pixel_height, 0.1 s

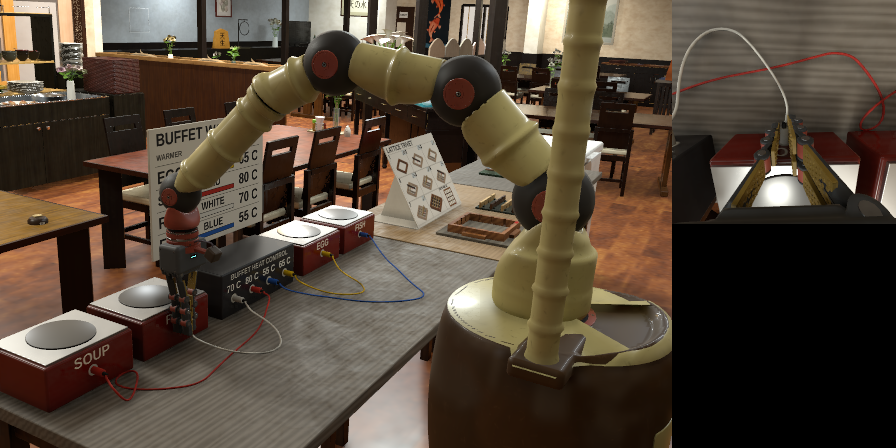R -287 618 1329, 2 100 -1, -48 0 -88, 12. Base. Camera 674, 1 28 96, 100 -4 0

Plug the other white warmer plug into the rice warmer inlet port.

R182320059502500503488 B500500500
